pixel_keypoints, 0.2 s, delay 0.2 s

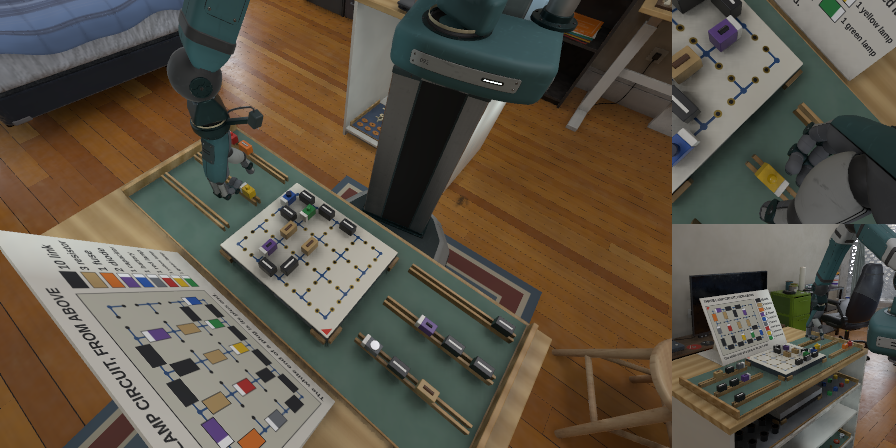R -191 -107 687, 33 7 94, -52 84 12, 18, tips 15 38 125, 23 69 99, 5 72 105. Base. Camera 599, 5 -56 -83

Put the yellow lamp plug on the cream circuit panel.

R373411518415421517407439515t500500500i500500499m500500500 B500500500
